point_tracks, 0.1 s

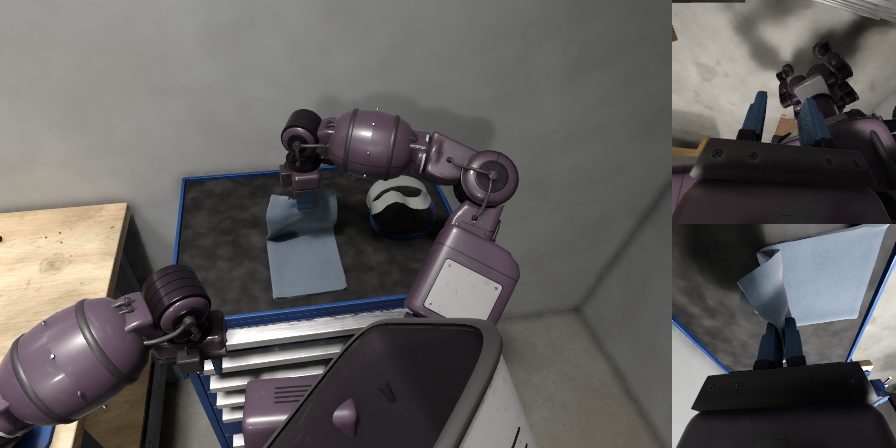R -68 -50 976, -3 70 71, 20 70 -69, 8. L -212 217 710, -3 69 72, 98 -10 14, 40. Camera 805, 3 -69 -72
0: (302.4, 154.8, 0.891)
1: (302.6, 195.7, 0.986)
2: (304.5, 204.2, 0.967)
10: (184.5, 319.7, 0.624)
11: (219.9, 358.2, 0.714)
12: (180.6, 363.9, 0.706)

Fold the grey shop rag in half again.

0: (304.1, 165.5, 0.873)
1: (304.3, 206.3, 0.967)
2: (306.2, 214.9, 0.948)
10: (184.4, 319.7, 0.624)
11: (219.8, 358.2, 0.714)
12: (180.5, 363.9, 0.706)
